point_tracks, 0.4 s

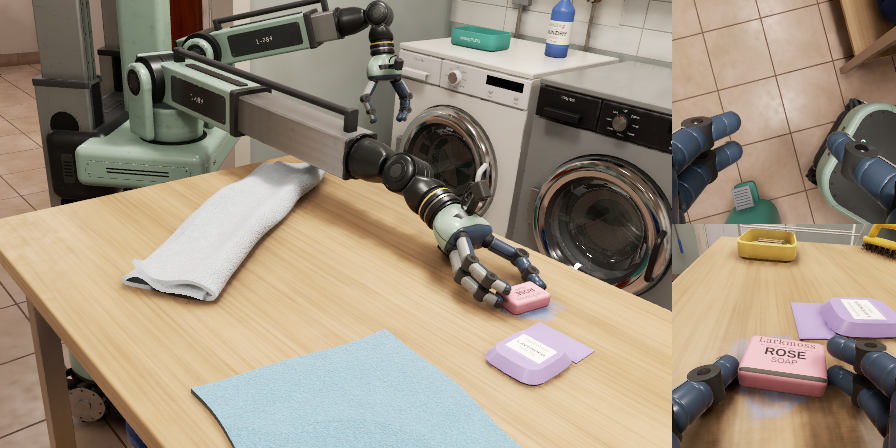R 236 82 884, 52 63 -58, -79 10 -60, 61, tips 0 -41 146, 12 38 147, -12 38 147. L 128 -268 1669, 9 99 11, -92 12 -37, 60, tips 0 39 145, 12 -38 147, -12 -37 147. Camera 452, 5 -91 -42
0: (457.6, 227.1, 0.953)
1: (533.5, 280.6, 0.908)
2: (494.5, 290.1, 0.859)
3: (0.000, -0.041, 0.146)
4: (0.012, 0.038, 0.147)
5: (-0.012, 0.038, 0.147)
10: (382.7, 65.8, 1.656)
11: (372.2, 116.0, 1.654)
12: (400.8, 113.9, 1.684)
13: (0.000, 0.039, 0.145)
14: (0.012, -0.038, 0.147)
15: (-0.012, -0.037, 0.147)

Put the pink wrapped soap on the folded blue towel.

0: (457.4, 227.1, 0.953)
1: (530.4, 281.3, 0.904)
2: (497.4, 289.4, 0.863)
3: (0.000, -0.034, 0.145)
4: (0.012, 0.027, 0.146)
5: (-0.012, 0.029, 0.146)
10: (382.6, 65.8, 1.656)
11: (372.0, 116.0, 1.654)
12: (400.9, 113.9, 1.684)
15: (-0.012, -0.038, 0.147)
